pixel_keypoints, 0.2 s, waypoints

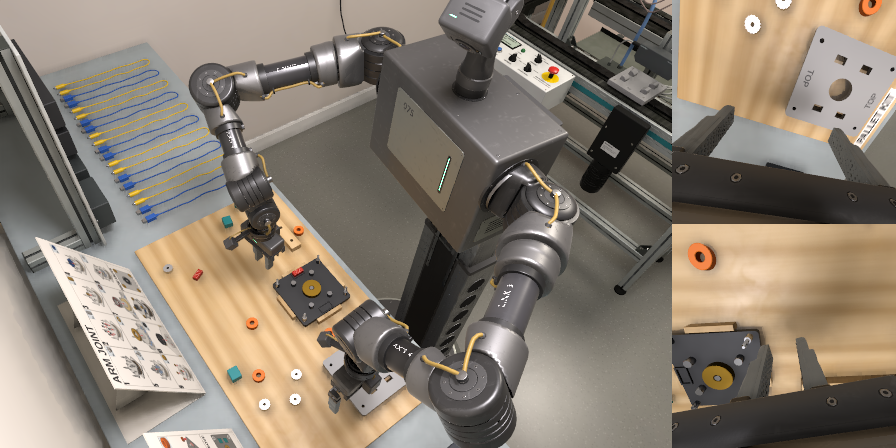R -186 93 1384, -7 62 78, -74 -56 38, 29. L 40 345 1126, -7 61 79, 73 -51 46, 110. Base. Camera 1250, 7 -62 -79

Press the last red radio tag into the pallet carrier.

R402510497413559498398545496 L524708500 B500500501
